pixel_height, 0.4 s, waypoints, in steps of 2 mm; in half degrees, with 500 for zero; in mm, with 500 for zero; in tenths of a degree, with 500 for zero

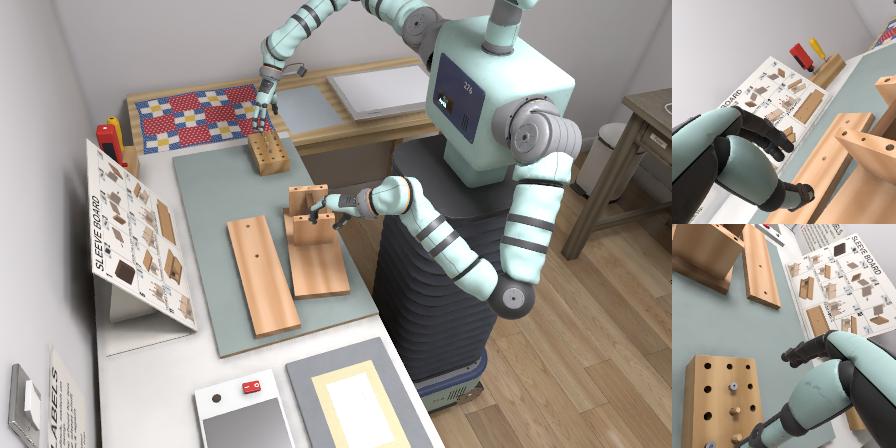R -155 855 1274, 0 100 1, -41 1 -91, 81, tips 13 -10 103, 19 86 105, 6 90 106. L 18 825 840, -33 93 15, 93 35 -12, 36, tips 13 -15 105, 18 -64 106, 4 -64 105. Base. Camera 1867, 3 70 71, 100 -5 0

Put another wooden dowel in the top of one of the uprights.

R266125496500500500479t500513501i501487500m500484500 L325220521500500500501t500501500i500500500m500499500 B500500500
